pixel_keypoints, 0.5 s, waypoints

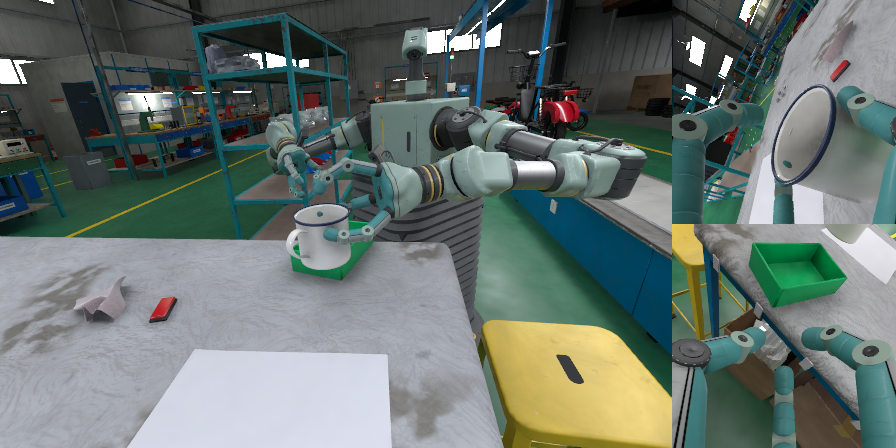R -81 -102 848, 37 73 -58, -93 29 -23, 35, tips 0 -26 146, 22 13 146, -22 13 146. L -17 -27 485, -96 22 -14, -12 10 99, 73, tips 0 56 146, 24 -14 144, -43 -25 147. Camera 1169, -8 -92 -37

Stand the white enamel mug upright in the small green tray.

R456401500479436501458446499t500500500i501500500m499500500 L558422690498442708494427773t500486499i500500499m512517497
